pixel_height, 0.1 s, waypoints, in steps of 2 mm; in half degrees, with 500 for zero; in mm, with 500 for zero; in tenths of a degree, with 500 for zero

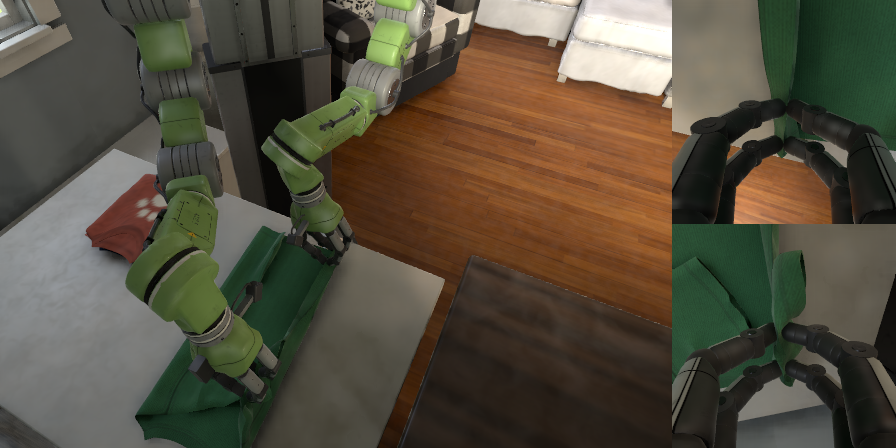R -124 636 232, 21 97 -10, 89 -23 -40, 0, tips 18 -10 145, 18 6 143, -18 8 144, -18 -8 144. L -11 684 501, 24 97 -10, -88 26 40, 0, tips 18 8 144, 18 -6 143, -18 -8 144, -18 7 143. Base. Camera 1490, 0 76 65, 100 0 0

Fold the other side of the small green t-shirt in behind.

R238374427502500503500t500519490i500475485m500472484r500527483 L326251402500500500500t500482490i500525485m500528484r500473484 B500499500
